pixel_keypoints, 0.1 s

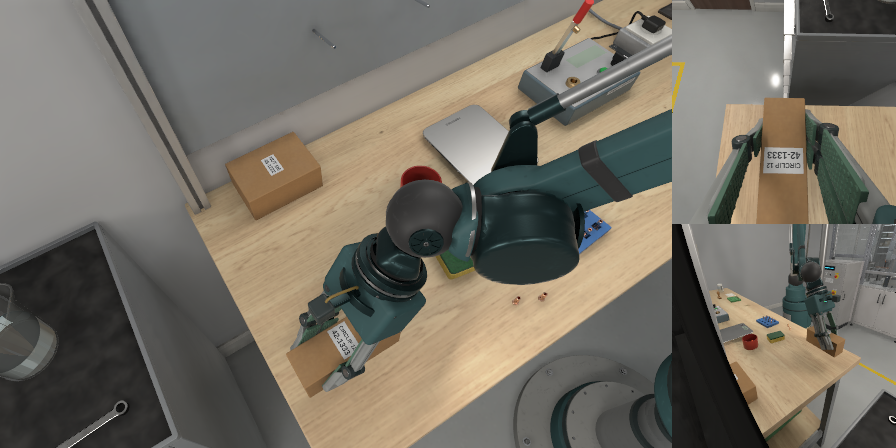R -18 202 676, -38 69 62, -52 -71 47, 58. Camera 800, -5 -53 -85

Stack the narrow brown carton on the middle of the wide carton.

R513603493492701498470647488
